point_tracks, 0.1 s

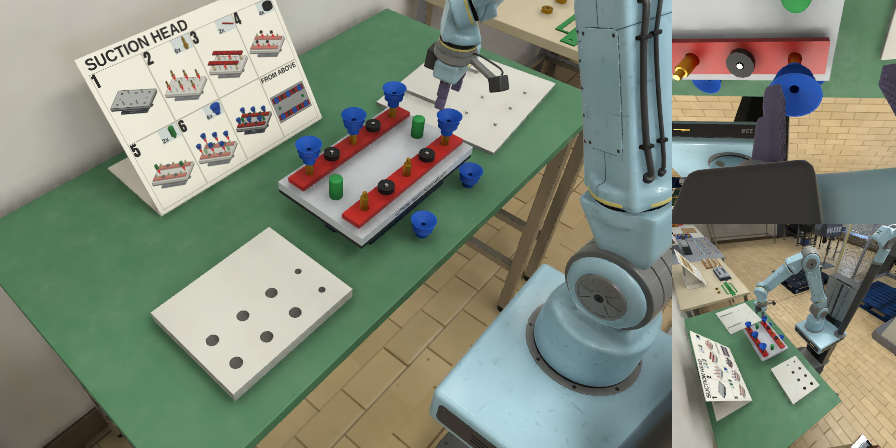R 187 -217 1004, -9 67 74, 53 -60 60, 62. Base. Camera 769, 0 -68 -73
0: (457.8, 38.2, 0.915)
1: (431.2, 111.0, 0.980)
2: (450.3, 89.3, 1.029)
base: (0.000, 0.000, 0.000)

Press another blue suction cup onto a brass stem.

0: (487.9, 48.9, 0.899)
1: (458.3, 122.2, 0.962)
2: (472.8, 98.4, 1.014)
